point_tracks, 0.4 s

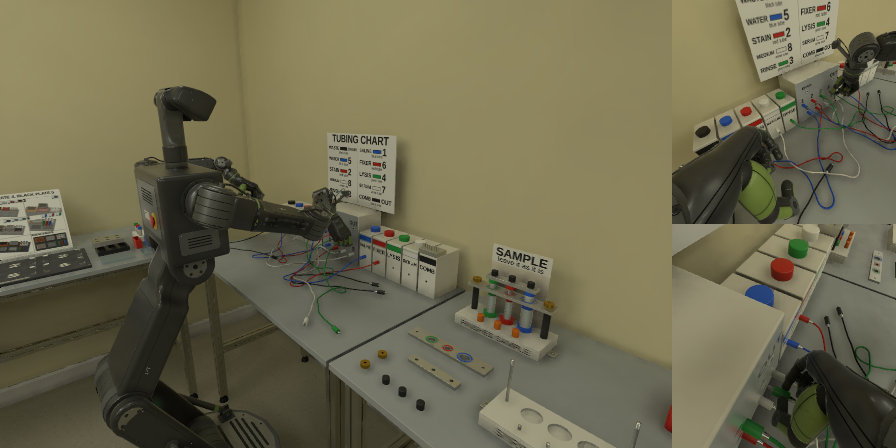R 28 79 1508, 2 65 76, 61 59 -53, 2, tips 18 35 106, 19 57 108, 7 46 62, -10 43 55, -22 42 50. L -370 -86 1630, 19 97 -13, -91 12 -39, 17, tips 17 -24 106, 17 -69 108, 6 -44 74, -10 -40 66, -22 -39 59. Base. Camera 1445, -1 -96 -28
0: (341.6, 223.3, 1.417)
1: (340.2, 240.7, 1.513)
2: (343.5, 244.0, 1.502)
3: (0.018, 0.035, 0.106)
4: (0.019, 0.057, 0.108)
5: (0.007, 0.046, 0.062)
6: (-0.010, 0.043, 0.055)
7: (-0.022, 0.042, 0.050)
10: (247.3, 177.8, 1.646)
11: (247.3, 204.1, 1.623)
12: (255.7, 203.2, 1.637)
13: (0.017, -0.024, 0.106)
14: (0.017, -0.069, 0.108)
15: (0.006, -0.044, 0.074)
16: (-0.010, -0.040, 0.066)
17: (-0.022, -0.039, 0.059)
base: (0.000, 0.000, 0.000)

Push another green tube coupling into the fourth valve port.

0: (343.4, 222.7, 1.423)
1: (342.1, 240.3, 1.520)
2: (345.1, 243.3, 1.509)
3: (0.019, 0.041, 0.103)
4: (0.020, 0.050, 0.104)
5: (0.007, 0.045, 0.062)
6: (-0.011, 0.043, 0.056)
10: (247.3, 177.7, 1.645)
11: (247.3, 204.1, 1.623)
12: (255.6, 203.2, 1.637)
14: (0.016, -0.070, 0.108)
15: (0.006, -0.043, 0.074)
17: (-0.022, -0.040, 0.059)
